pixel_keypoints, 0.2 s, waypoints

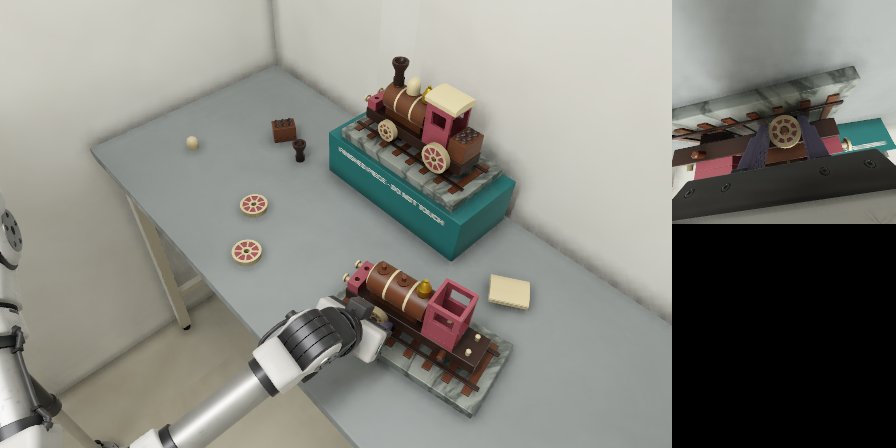R 62 161 882, 43 5 90, -80 -44 40, 41. Base. Camera 813, 0 -67 -74

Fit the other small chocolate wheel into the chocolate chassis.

R509654505557657502520623508
